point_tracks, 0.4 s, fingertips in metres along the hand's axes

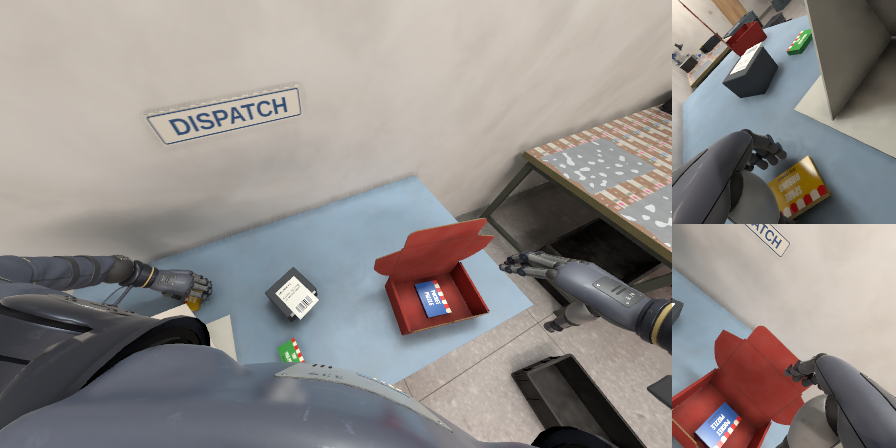R 357 131 415, -7 40 91, -40 -85 34, 96, tips 15 -12 123, 21 106 124, 4 107 125, -12 107 122, -28 104 102. L -473 240 738, -1 58 82, -100 2 -3, 78, tips 15 0 125, 21 -93 126, 4 -93 125, -12 -94 122, -27 -95 107. Base. Camera 1566, 0 -57 -82
0: (603.0, 283.7, 0.306)
1: (550.4, 325.1, 0.396)
2: (506.8, 265.1, 0.435)
3 thumb: (0.015, -0.012, 0.123)
4 index: (0.021, 0.106, 0.124)
5 middle: (0.004, 0.107, 0.125)
6 ring: (-0.012, 0.107, 0.122)
7 little: (-0.028, 0.104, 0.102)
10: (169.6, 282.6, 0.640)
11: (176.2, 296.2, 0.737)
12: (206.4, 295.2, 0.739)
13 thumb: (0.015, 0.000, 0.125)
14 index: (0.021, -0.093, 0.126)
15 middle: (0.004, -0.093, 0.125)
16 ring: (-0.012, -0.094, 0.122)
17 little: (-0.027, -0.095, 0.107)
base: (0.000, 0.000, 0.000)

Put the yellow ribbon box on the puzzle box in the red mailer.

0: (603.2, 283.9, 0.306)
1: (550.5, 325.2, 0.395)
2: (506.9, 265.2, 0.435)
4 index: (0.021, 0.105, 0.124)
6 ring: (-0.012, 0.106, 0.121)
7 little: (-0.029, 0.104, 0.103)
10: (171.1, 283.6, 0.645)
11: (177.4, 296.9, 0.742)
12: (207.4, 296.0, 0.745)
